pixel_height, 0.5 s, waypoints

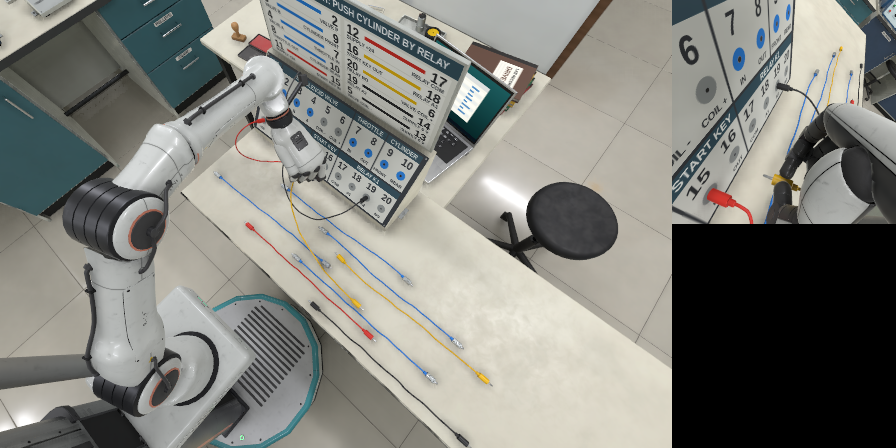R -129 785 466, -20 98 5, 69 18 -70, 0, tips 25 53 154, 26 79 156, 9 65 89, -14 61 79, -31 59 72. Base. Camera 892, -4 93 36, 100 5 0

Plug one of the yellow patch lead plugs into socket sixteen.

R312172084500506499501t501513494i502487493m500500500r500500500l501500500 B500500500
